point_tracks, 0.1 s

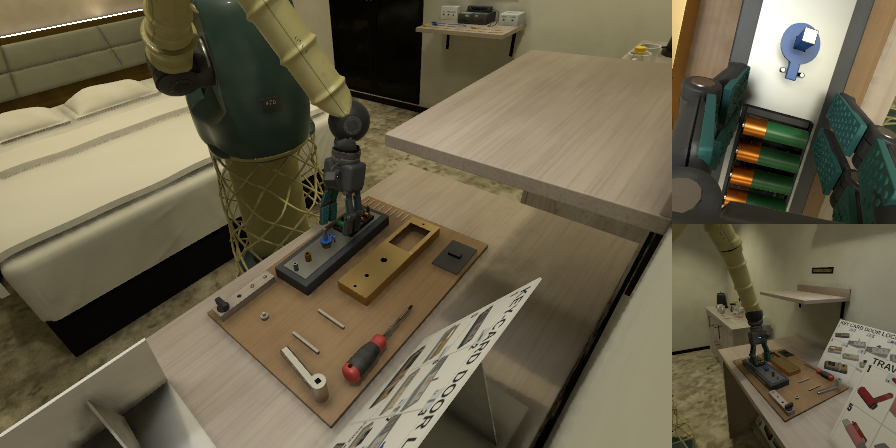R 9 -7 896, -8 89 44, -75 -35 56, 60. Base. Camera 620, -9 -79 -61
0: (343.4, 171.2, 0.843)
1: (351.9, 226.0, 0.873)
2: (326.2, 214.4, 0.918)
base: (0.000, 0.000, 0.000)

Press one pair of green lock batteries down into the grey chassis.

0: (342.8, 166.1, 0.835)
1: (351.5, 221.6, 0.865)
2: (325.6, 210.1, 0.910)
